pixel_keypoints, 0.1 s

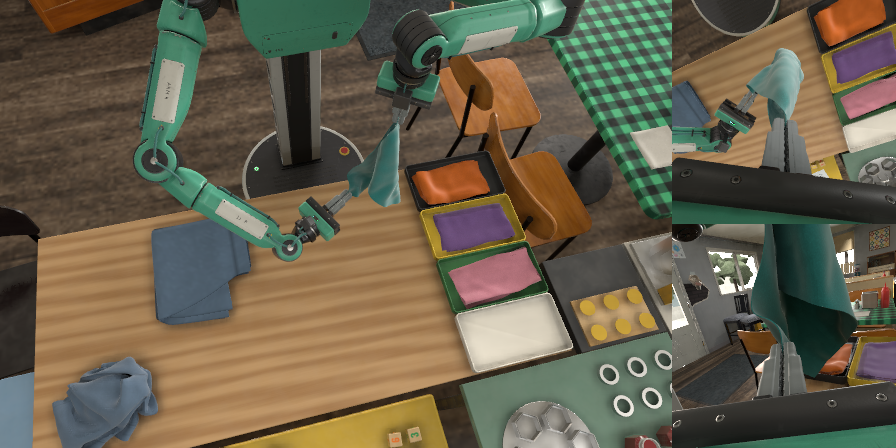R 27 -75 1213, 73 -65 22, 68 68 -27, 2. L 133 -227 963, -3 41 91, 94 32 -11, 2. Base. Camera 1293, 3 -41 -91

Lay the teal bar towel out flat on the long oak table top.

R471497497502450499510461497 L572280503569342503556337503 B500500500
